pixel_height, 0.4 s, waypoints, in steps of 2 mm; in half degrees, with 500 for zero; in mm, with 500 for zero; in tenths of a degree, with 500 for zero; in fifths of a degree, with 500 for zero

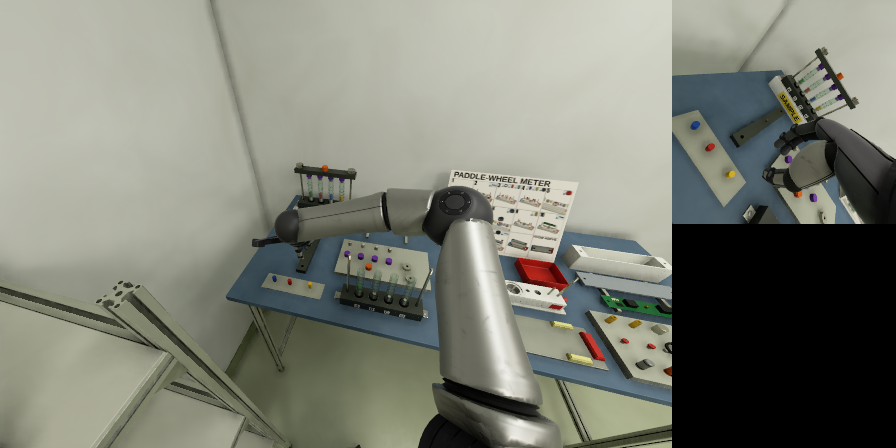R -96 473 443, 0 100 -1, 6 1 100, 27, tips 12 20 105, 20 59 105, 6 59 105, -8 34 55. Base. Head -24 40. Camera 1509, 0 64 77, 100 0 0

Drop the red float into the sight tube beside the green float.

R288274454501500501499t500500500i500499500m500500500r500500500 B500500500
